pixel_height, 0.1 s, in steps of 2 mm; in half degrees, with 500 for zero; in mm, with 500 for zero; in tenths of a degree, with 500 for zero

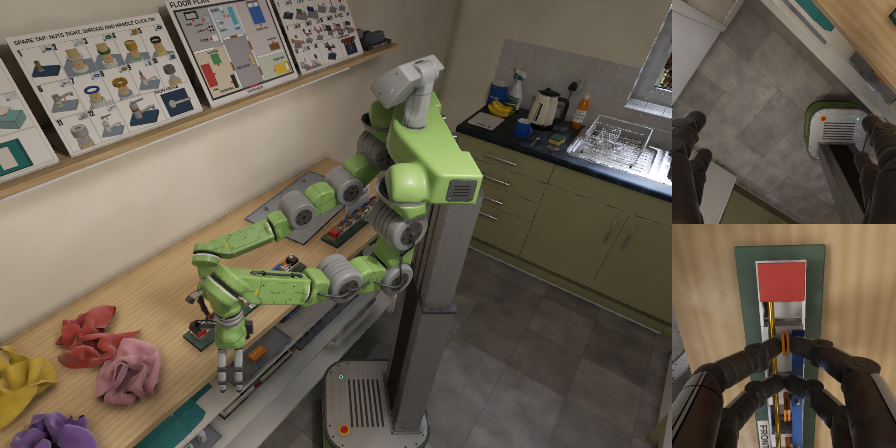R -343 1137 997, -2 100 2, -79 -3 61, 3, tips 18 -8 146, 18 12 146, -18 7 146, -18 -7 146. L -196 922 662, 0 100 0, -4 0 100, 126, tips 18 74 147, 18 -74 147, -18 -74 147, -18 74 147. Base. Camera 2068, 3 60 80, 100 -5 0

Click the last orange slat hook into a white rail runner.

R214311466500500500505t500496499i500504499m500504500r500497500 L234359573500500500500 B500500500
